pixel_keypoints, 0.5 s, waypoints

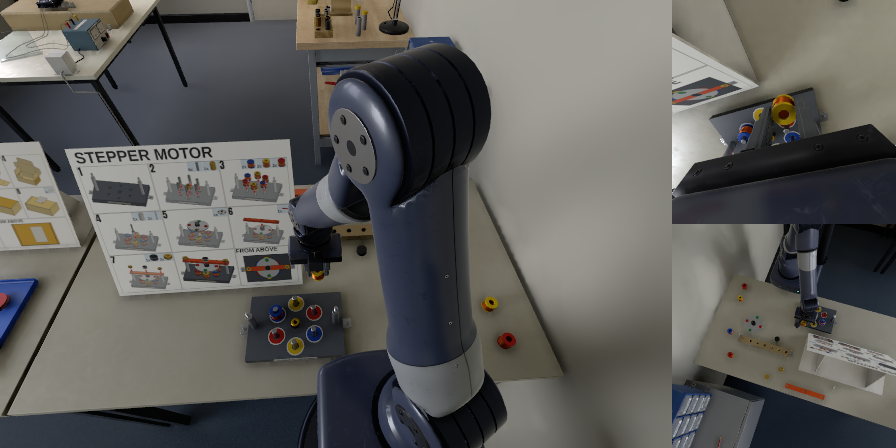R -44 112 730, 0 60 80, 100 -5 4, 30. Base. Head -3 53. Camera 758, 0 -60 -80

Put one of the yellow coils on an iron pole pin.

R448557464447596469464596468 B500500500 E500500
